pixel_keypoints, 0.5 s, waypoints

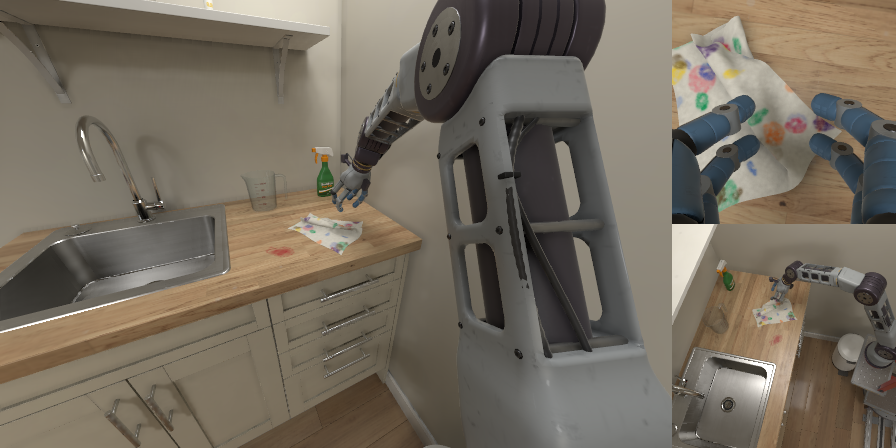R 33 -74 762, -27 61 75, 82 -27 51, 43, tips 18 -30 147, 18 29 147, -18 29 146, -18 -29 146. Base. Head -14 28. Camera 1294, 0 -88 -47

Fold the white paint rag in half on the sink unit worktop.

R476438580457477555472468574t500499500i500501500m500501500r500499500 B500500500 E500500
